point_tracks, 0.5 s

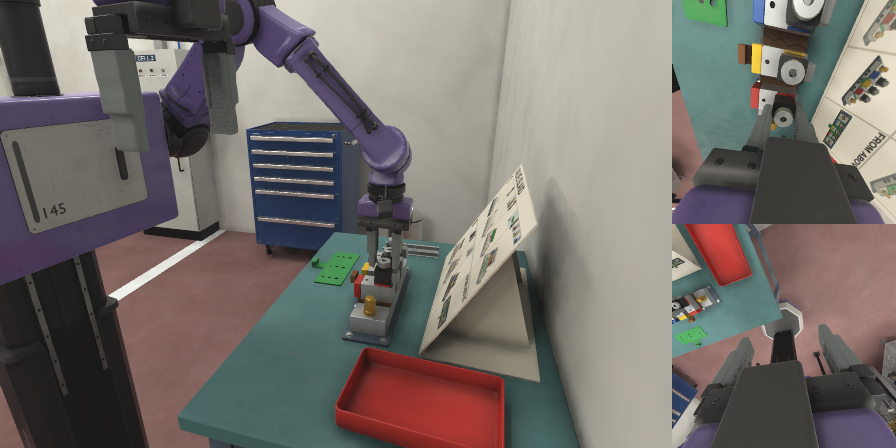R -137 -86 362, 2 94 35, -47 32 -82, 94. L 94 69 783, 2 94 35, 95 9 -30, 34. Base. Camera 468, -2 -94 -35
0: (158.7, -27.7, 0.320)
1: (225.8, 120.0, 0.409)
2: (124.5, 135.7, 0.315)
10: (384.9, 199.4, 0.741)
11: (397.2, 260.2, 0.775)
12: (369.8, 256.9, 0.791)
base: (0.000, 0.000, 0.000)

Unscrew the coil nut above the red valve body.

0: (158.5, -27.8, 0.320)
1: (225.7, 119.9, 0.409)
2: (124.3, 135.6, 0.315)
10: (384.7, 199.5, 0.740)
11: (386.0, 264.9, 0.757)
12: (380.9, 252.8, 0.808)
